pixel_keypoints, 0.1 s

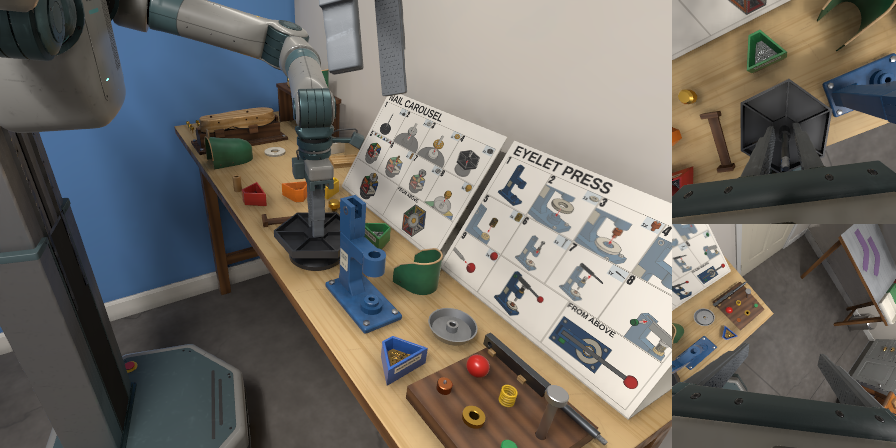R 32 -133 381, 9 99 12, -38 15 -92, 128. L -43 4 957, -1 86 52, 24 50 -83, 34. Base. Camera 574, 1 -86 -52

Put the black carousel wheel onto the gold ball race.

R524098500557289500505244500 L479412487482498487477479488 B500500500
